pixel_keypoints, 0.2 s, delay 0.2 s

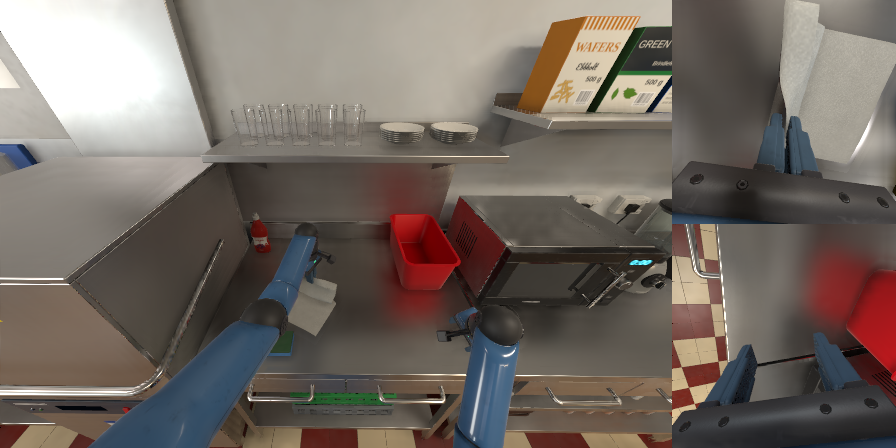R 362 314 641, 16 50 85, -33 -79 52, 66. L -97 213 878, 1 81 59, -49 52 -70, 8. Camera 773, 0 -82 -58

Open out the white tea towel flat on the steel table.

R640656499 L477548534480577553482572541
